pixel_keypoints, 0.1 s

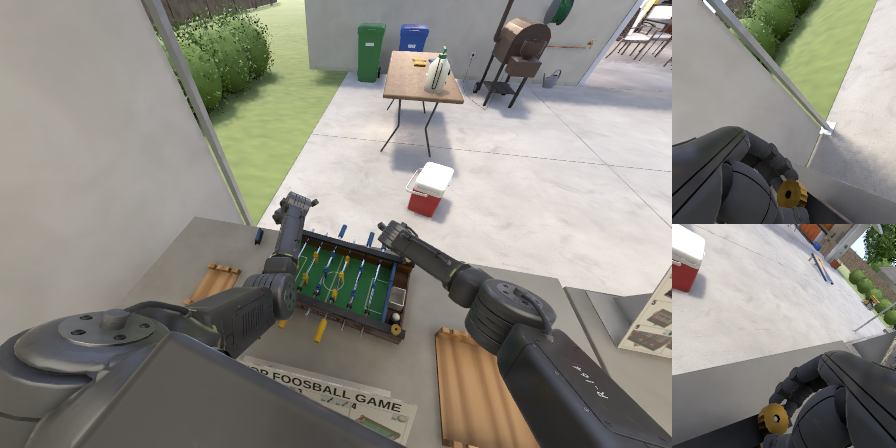R 245 119 757, 0 66 75, 95 -23 20, 19, tips 9 22 104, 21 54 106, 5 53 105, -8 35 47, -18 35 42. L -181 4 857, 0 66 75, 73 52 -45, 20, tips 13 -22 105, 21 -55 106, 5 -55 106, -8 -36 47, -18 -35 43. Base. Camera 747, 0 -66 -75

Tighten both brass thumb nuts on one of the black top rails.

R582517497566555491577546503t500498500i500501500m500501500r499500500l500500500 L447465497457504497447495498t500501500i500499500m500498500r500500499l501501501 B500500500
